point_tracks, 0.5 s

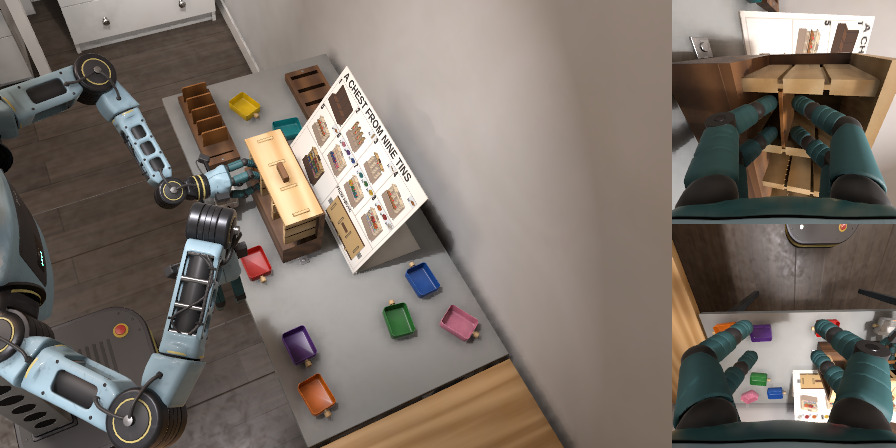R -216 114 1148, -8 50 86, -41 -80 43, 60, tips 19 -38 131, 19 38 131, -19 38 131, -19 -38 131. L -194 -120 1504, 86 -22 46, 29 -53 -80, 13, tips 19 15 131, 19 -15 132, -19 -15 131, -19 15 131. Base. Camera 1352, 8 -51 -86
0: (216.0, 253.9, 1.045)
1: (228.5, 301.1, 1.131)
2: (214.5, 265.5, 1.165)
3: (0.019, -0.038, 0.131)
4: (0.019, 0.038, 0.131)
5: (-0.019, 0.038, 0.131)
6: (-0.019, -0.038, 0.131)
10: (210.7, 184.0, 1.449)
11: (258.0, 170.6, 1.491)
12: (255.6, 178.5, 1.517)
13: (0.019, 0.015, 0.131)
14: (0.019, -0.015, 0.132)
15: (-0.019, -0.015, 0.131)
16: (-0.019, 0.015, 0.131)
base: (0.000, 0.000, 0.000)

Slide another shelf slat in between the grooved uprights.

0: (215.8, 253.9, 1.044)
1: (228.3, 301.1, 1.130)
2: (214.3, 265.4, 1.165)
10: (195.1, 185.1, 1.435)
11: (241.8, 170.0, 1.485)
12: (239.0, 180.0, 1.512)
13: (0.019, 0.017, 0.131)
14: (0.019, -0.017, 0.131)
15: (-0.019, -0.018, 0.131)
16: (-0.019, 0.017, 0.131)
